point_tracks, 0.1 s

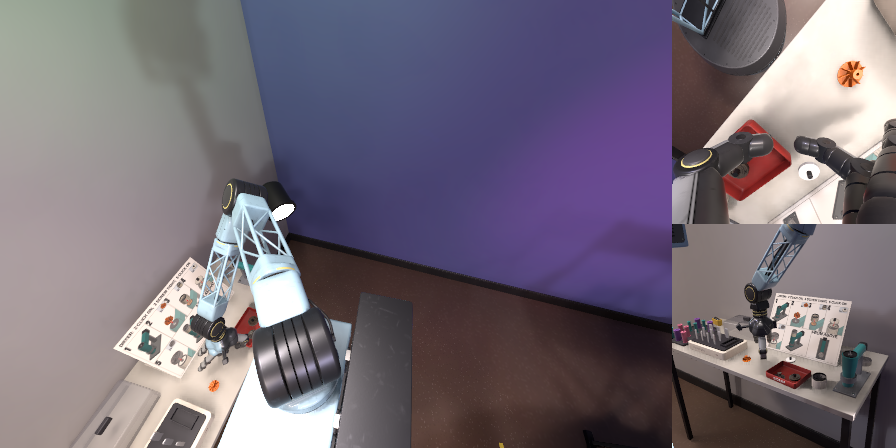R -447 539 1081, 0 68 73, -92 29 -27, 24, tips 0 -25 157, 30 125 157, 0 22 160, -30 123 159. Camera 1235, 0 -68 -73
0: (222.0, 338.6, 0.993)
1: (236.5, 346.0, 1.086)
2: (225.9, 350.3, 1.075)
3: (0.000, -0.025, 0.157)
4: (0.030, 0.125, 0.157)
5: (0.000, 0.022, 0.160)
6: (-0.030, 0.123, 0.159)

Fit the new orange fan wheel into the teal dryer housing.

0: (212.2, 349.5, 0.960)
1: (227.9, 357.6, 1.050)
2: (217.1, 359.4, 1.045)
4: (0.030, 0.124, 0.157)
6: (-0.030, 0.125, 0.156)
